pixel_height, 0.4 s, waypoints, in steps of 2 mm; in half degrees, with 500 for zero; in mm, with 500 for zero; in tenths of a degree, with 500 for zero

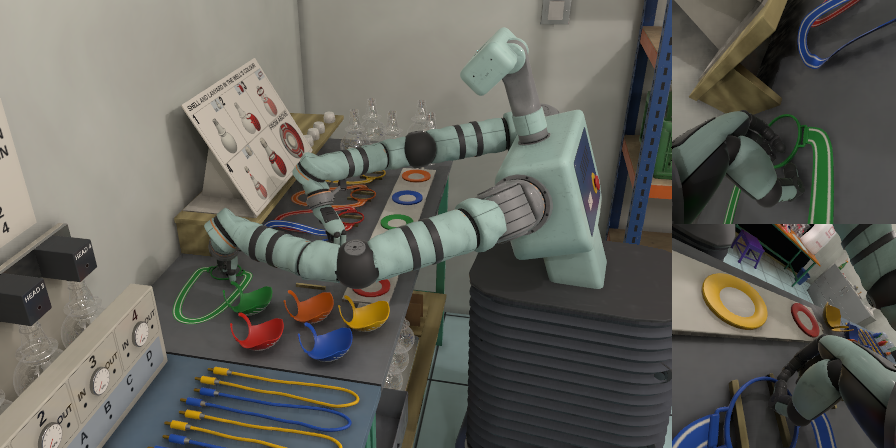R -34 787 1345, 0 100 0, 40 0 -92, 0, tips 15 33 90, 16 42 92, 6 38 53. L -277 798 1263, 1 100 0, 43 0 -90, 9, tips 14 -24 90, 15 -55 91, 5 -36 62. Base. Camera 1596, -2 47 88, 100 5 0

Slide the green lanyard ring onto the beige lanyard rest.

R335253403500500500500t499500500i499500500m500500500 L229279398500500500493t500495500i500504501m500500500 B500500500
